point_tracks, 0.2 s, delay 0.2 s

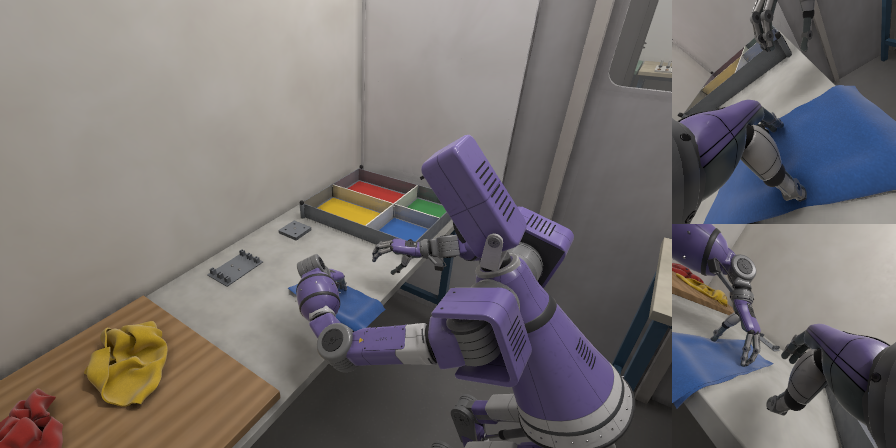R 167 140 1426, -57 62 53, -79 -59 -16, 66, tips 15 7 124, 21 87 125, 4 88 125, -13 88 121. L -2 248 1403, 3 84 54, -50 48 -72, 96, tips 16 8 123, 21 -104 125, 4 -107 125, -13 -107 122. Base. Camera 1760, -2 -85 -52
0: (406.9, 243.0, 1.362)
1: (393.2, 270.9, 1.433)
2: (374.0, 256.6, 1.419)
3: (0.015, 0.007, 0.124)
4: (0.021, 0.087, 0.125)
5: (0.004, 0.088, 0.125)
6: (-0.013, 0.088, 0.121)
10: (333.5, 268.8, 1.338)
11: (325.6, 307.3, 1.361)
12: (342.9, 286.4, 1.444)
13: (0.016, 0.008, 0.123)
14: (0.021, -0.104, 0.125)
15: (0.004, -0.107, 0.125)
16: (-0.013, -0.107, 0.122)
base: (0.000, 0.000, 0.000)

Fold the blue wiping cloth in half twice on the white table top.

0: (406.8, 242.9, 1.362)
1: (393.2, 270.9, 1.433)
2: (373.9, 256.6, 1.419)
10: (333.7, 266.4, 1.332)
11: (325.6, 305.1, 1.355)
12: (343.1, 284.6, 1.438)
14: (0.021, -0.106, 0.123)
15: (0.004, -0.104, 0.126)
